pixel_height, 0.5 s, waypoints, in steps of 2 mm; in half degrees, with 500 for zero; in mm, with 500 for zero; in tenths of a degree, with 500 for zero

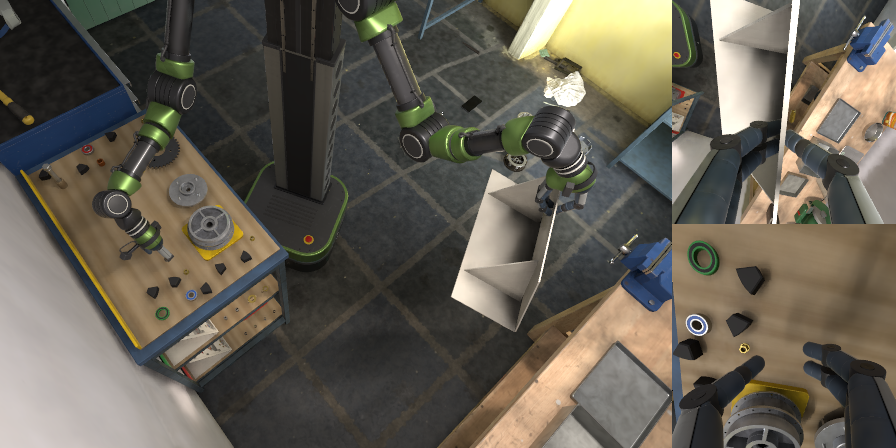R -435 1235 502, 0 100 0, -84 0 54, 41, tips 0 -30 145, 12 29 146, -12 28 147. L 554 832 473, 21 97 -9, 89 -23 -39, 0, tips 0 6 145, 12 -8 146, -12 -8 146. Base. Camera 2176, 6 89 45, 100 -7 0

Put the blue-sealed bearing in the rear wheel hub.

R158252471500500500501t500499500i500500500m500499500 L554206673t500479488i500521488m500523487 B558605498
